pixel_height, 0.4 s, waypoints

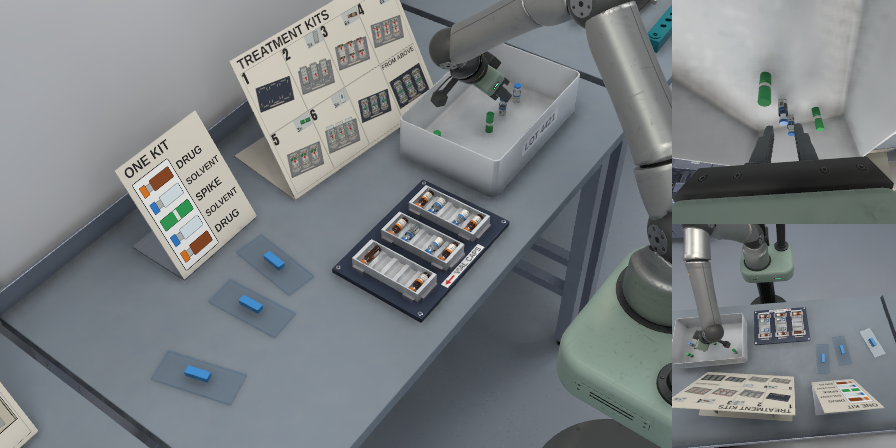R 264 1235 1543, 51 78 37, -59 0 81, 28. Camera 1312, -4 72 69, 100 6 0

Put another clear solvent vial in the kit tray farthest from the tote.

R498093070500500500499
